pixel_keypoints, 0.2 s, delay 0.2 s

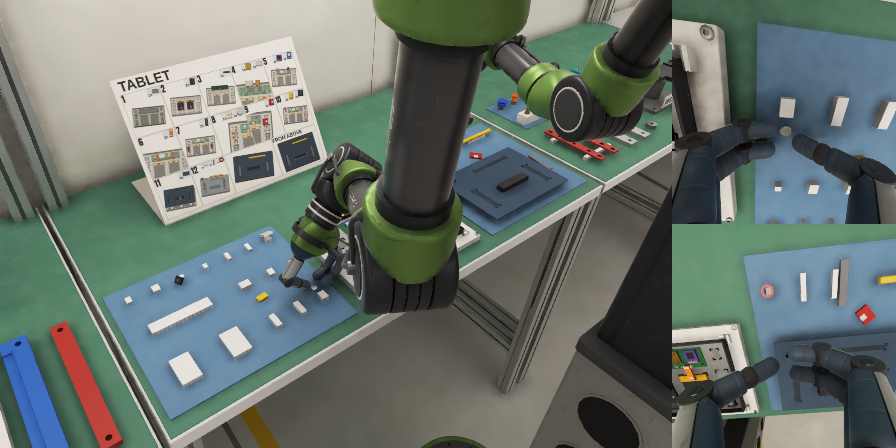R 241 -184 1201, -2 77 64, 80 -37 47, 8, tips 0 -13 129, 12 12 131, -12 12 131. L -42 113 989, -6 79 61, -80 33 -51, 15, tips 0 16 129, 12 -16 130, -12 -15 130. Base. Camera 722, 2 -77 -64

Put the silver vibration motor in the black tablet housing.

R615301500603377501610374498t500501500i500500500m500500500 L479516502471596505482589500t500495500i500507500m500506501 B500500500
